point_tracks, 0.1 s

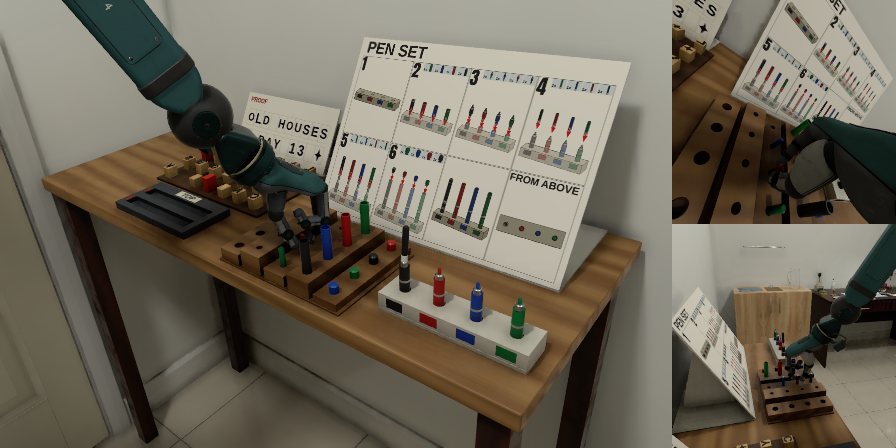R -48 20 817, 6 87 48, 92 -24 32, 2, tips 16 34 124, 16 59 125, 6 43 73. Camera 1257, -7 -87 -48
0: (293.3, 159.8, 0.759)
1: (294.2, 239.0, 0.814)
2: (308.8, 235.1, 0.821)
3: (0.016, 0.034, 0.124)
4: (0.016, 0.059, 0.125)
5: (0.006, 0.043, 0.073)

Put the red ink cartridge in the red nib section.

0: (293.3, 161.0, 0.760)
1: (292.5, 240.6, 0.814)
2: (310.7, 235.7, 0.822)
3: (0.015, 0.030, 0.125)
4: (0.015, 0.064, 0.126)
